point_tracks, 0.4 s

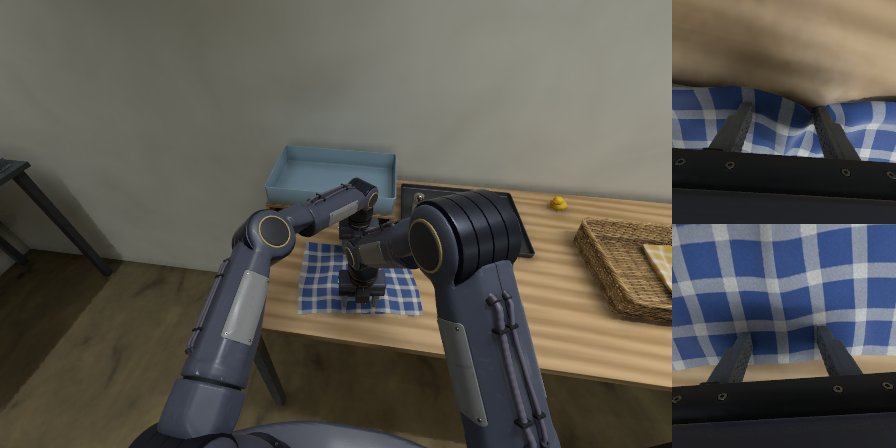R 62 207 796, 0 67 74, 100 1 -1, 66. L 64 81 922, 0 70 71, 100 1 -1, 63. Base. Head 8 45. Camera 724, 0 -71 -71
0: (361.3, 276.5, 0.707)
1: (342.2, 300.6, 0.796)
2: (374.5, 300.9, 0.796)
10: (358.0, 221.6, 0.837)
11: (369.4, 249.3, 0.922)
12: (342.3, 249.0, 0.923)
base: (0.000, 0.000, 0.000)
head: (0.141, 0.786)

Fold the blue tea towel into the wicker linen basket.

0: (361.4, 278.0, 0.711)
1: (344.4, 301.8, 0.800)
2: (372.7, 302.0, 0.800)
10: (357.8, 222.5, 0.840)
11: (367.9, 250.1, 0.924)
12: (343.4, 249.8, 0.925)
